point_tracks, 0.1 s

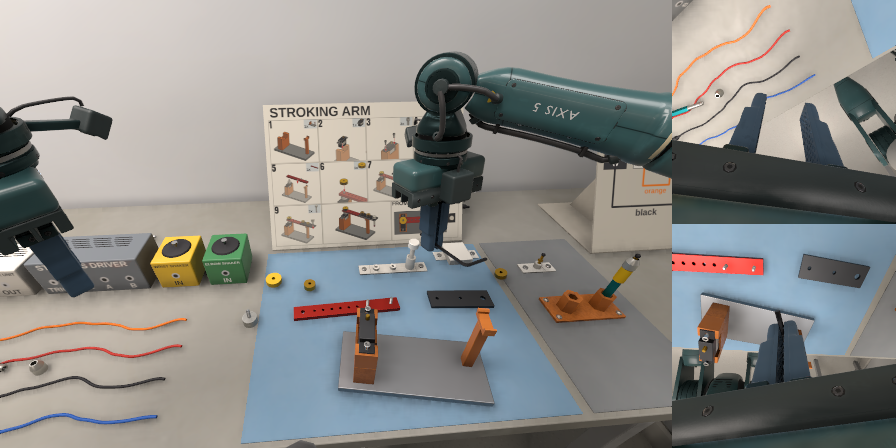R 139 23 447, 7 88 48, 92 -24 32, 3. L -278 50 323, 1 79 61, 74 40 -54, 35. Base. Head -6 37. Camera 1301, 0 -80 -61
0: (438.6, 158.4, 0.390)
1: (424.2, 241.1, 0.443)
2: (437.3, 237.0, 0.451)
10: (-8.8, 167.5, 0.250)
11: (77.3, 284.2, 0.308)
12: (62.9, 258.7, 0.337)
base: (0.000, 0.000, 0.000)
head: (-0.100, 0.650)

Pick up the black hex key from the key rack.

0: (426.0, 153.3, 0.385)
1: (409.8, 241.6, 0.425)
2: (424.2, 241.6, 0.426)
10: (40.2, 139.9, 0.251)
11: (128.7, 260.1, 0.305)
12: (102.5, 245.8, 0.332)
head: (-0.101, 0.650)
